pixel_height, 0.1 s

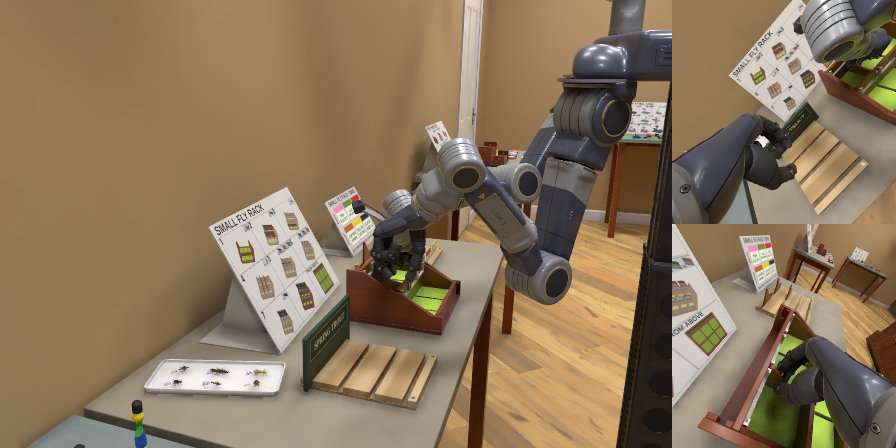R 111 480 1301, -27 96 13, 37 -2 93, 3, tips 15 37 125, 24 55 125, 7 55 126, -10 43 56, -22 42 51. L 114 357 980, 0 100 0, 81 0 -59, 24, tips 15 -27 124, 23 -66 126, 7 -66 125, -10 -40 66, -22 -39 59. Base. Camera 576, 0 26 96, 100 0 0

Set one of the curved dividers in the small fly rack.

R382273096500500500505t500497500i500503500m500503500r500500500l501499501 L399271219500500500501t500501500i499499500r500500499l500500500
